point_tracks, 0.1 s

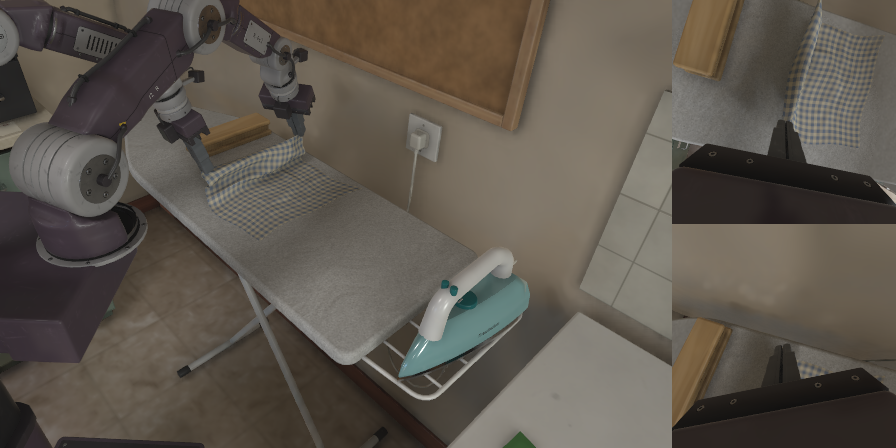R -89 -227 1251, 15 43 89, 95 19 -25, 2. L -279 -125 1114, 21 65 73, 69 43 -58, 1. Camera 1554, 2 -79 -62
0: (286.4, 96.3, 1.145)
1: (293.8, 127.9, 1.254)
2: (302.2, 129.2, 1.249)
10: (180.6, 120.3, 1.027)
11: (207.3, 166.6, 1.108)
12: (201.9, 163.1, 1.120)

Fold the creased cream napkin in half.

0: (298.1, 99.8, 1.120)
1: (304.9, 131.4, 1.230)
2: (312.8, 132.7, 1.225)
10: (188.8, 125.1, 1.001)
11: (216.8, 171.4, 1.083)
12: (211.5, 168.0, 1.095)
